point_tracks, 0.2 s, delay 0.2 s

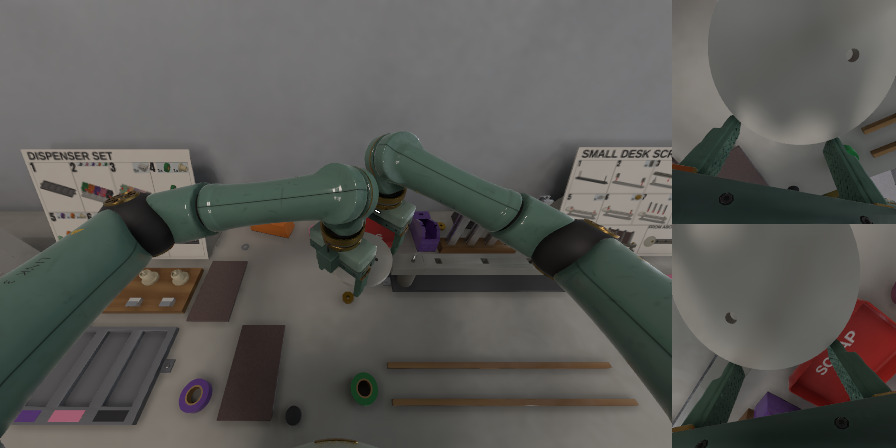R 96 32 520, 2 67 74, -75 -48 45, 82. L 9 105 453, -1 70 71, 75 47 -45, 82. Base. Head 0 47. Camera 548, 0 -68 -73
0: (384.0, 198.0, 0.431)
1: (395.5, 248.6, 0.497)
2: (358.7, 226.1, 0.543)
10: (341.1, 236.0, 0.368)
11: (359.5, 290.3, 0.430)
12: (321.0, 261.1, 0.476)
base: (0.000, 0.000, 0.000)
head: (0.001, 0.821)

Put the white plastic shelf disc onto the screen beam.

0: (390.0, 196.3, 0.425)
1: (402.1, 245.7, 0.494)
2: (361.0, 228.8, 0.529)
10: (362.2, 237.3, 0.353)
11: (380.6, 287.6, 0.424)
12: (334.9, 264.9, 0.458)
